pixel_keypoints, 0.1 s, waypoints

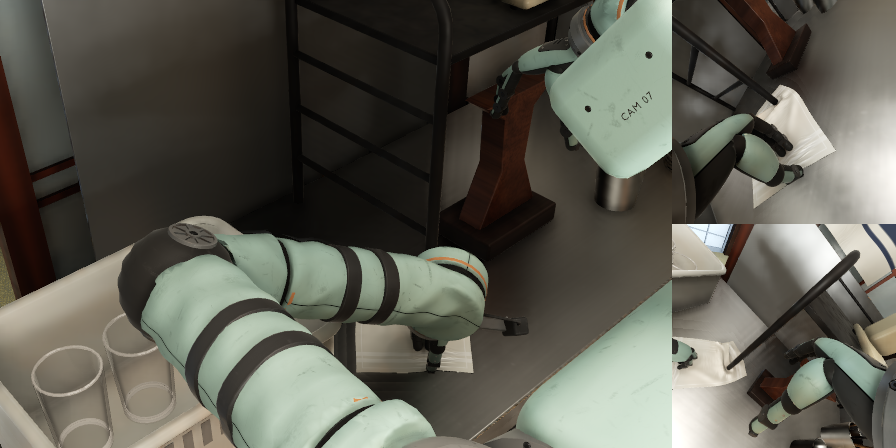R 218 -109 980, 1 81 59, -67 -43 60, 81, tips 13 -10 103, 18 89 104, 3 90 105. L 109 151 1048, 0 80 59, 11 59 -80, 23, tips 13 -21 105, 17 -56 105, 3 -57 105. Camera 1604, -1 -81 -59

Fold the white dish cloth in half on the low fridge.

R710198501 L596571505592701509587674501t500493500i500506500m500505501
